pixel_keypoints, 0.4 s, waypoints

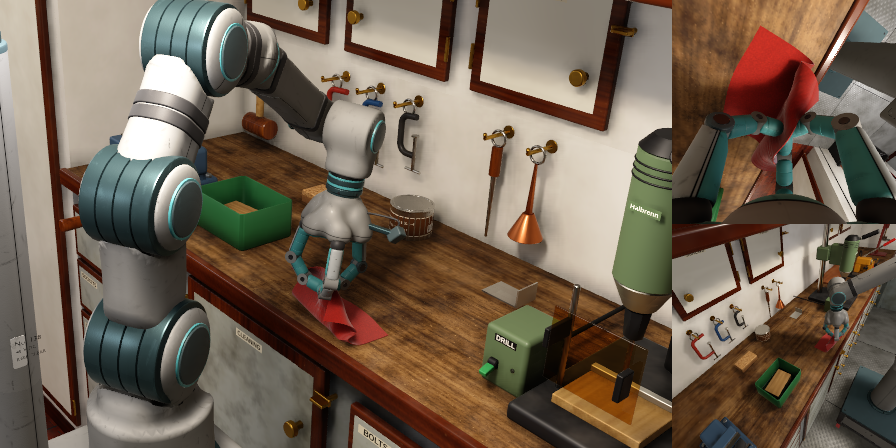R -24 117 1445, -20 93 31, -80 3 -60, 1, tips 0 -12 160, 9 6 159, -7 5 158. Camera 758, 5 -91 -41

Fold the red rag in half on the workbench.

R518504518494603504487601506t500505496i493495494m505497495
